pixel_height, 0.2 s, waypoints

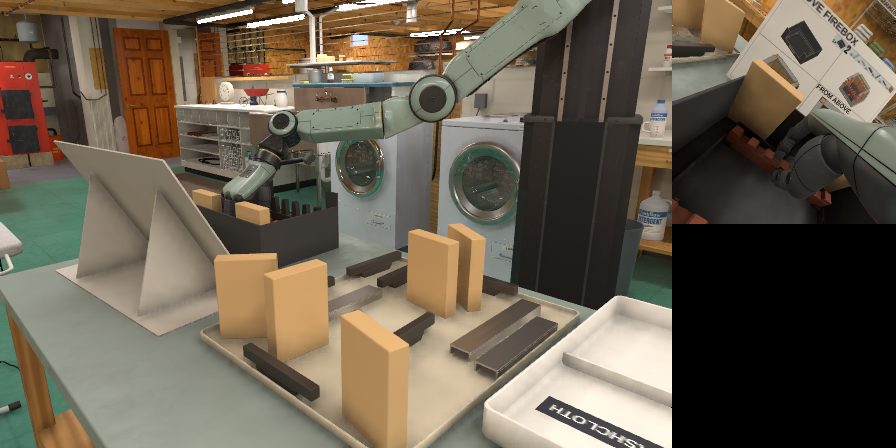R -202 333 1065, -4 100 -2, -70 -4 -71, 12, tips 19 40 148, 30 71 150, 8 71 151, -14 51 68. Base. Camera 370, 0 28 96, 100 2 0

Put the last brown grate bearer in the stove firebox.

R249233038500500500501t500499500i500500500m500501499r500499500 B500500500
